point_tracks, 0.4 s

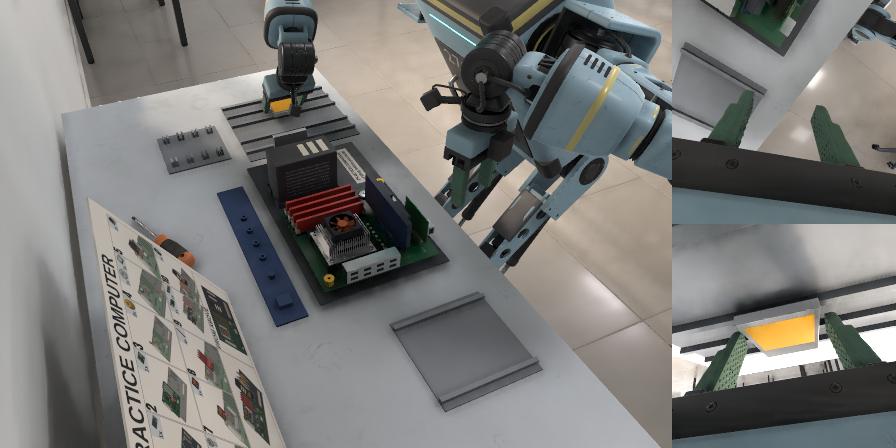R -130 -297 1401, -22 26 94, -92 28 -29, 80. L 213 -57 887, 2 75 67, 72 -47 51, 60. Base. Camera 732, -2 -75 -66
0: (289.2, 78.7, 1.288)
1: (301.2, 98.6, 1.415)
2: (263.1, 107.3, 1.386)
10: (482.6, 120.7, 0.807)
11: (485.7, 176.0, 0.907)
12: (455.2, 198.3, 0.867)
base: (0.000, 0.000, 0.000)

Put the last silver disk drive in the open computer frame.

0: (288.9, 79.7, 1.293)
1: (301.0, 99.5, 1.420)
2: (262.8, 108.2, 1.391)
10: (482.5, 120.7, 0.808)
11: (485.7, 176.0, 0.908)
12: (455.1, 198.3, 0.868)
